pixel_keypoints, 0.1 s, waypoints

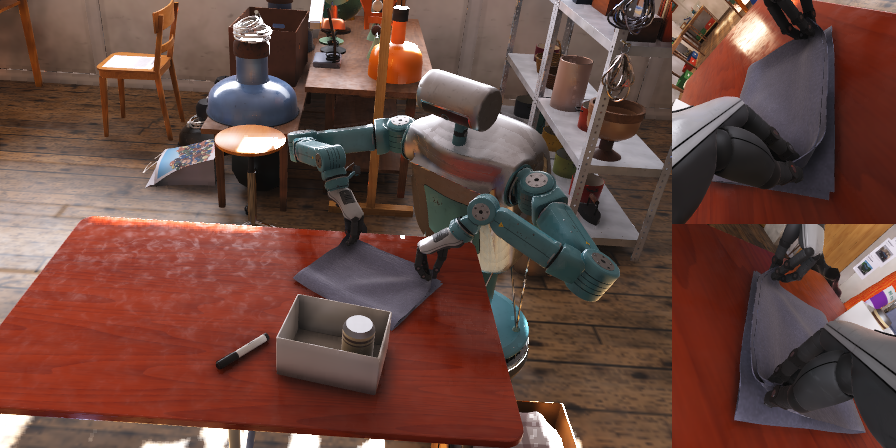R 40 39 1684, -3 87 48, 46 44 -77, 1, tips 15 37 126, 22 53 126, 4 53 128. L 236 123 1561, -1 85 52, 100 1 1, 0, tips 15 -38 126, 21 -53 126, 4 -52 126. Camera 1684, 5 -85 -52

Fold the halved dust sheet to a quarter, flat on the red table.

R517463502513519502516522506t502520493i498489495m500490495 L597512504597573503589573503t502480493i499513495m500506497
